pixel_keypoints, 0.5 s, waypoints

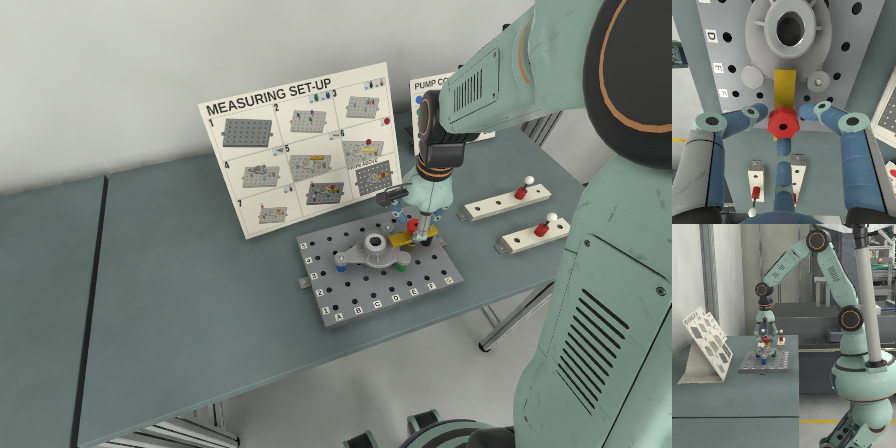R 162 2 662, 0 62 79, 12 -78 61, 40, tips 0 -29 147, 25 14 146, -24 14 147. Base. Head -18 52. Camera 624, 0 -62 -79

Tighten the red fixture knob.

R593437500594511511564489489t500501500i500500500m500500500 B500500500 E501500
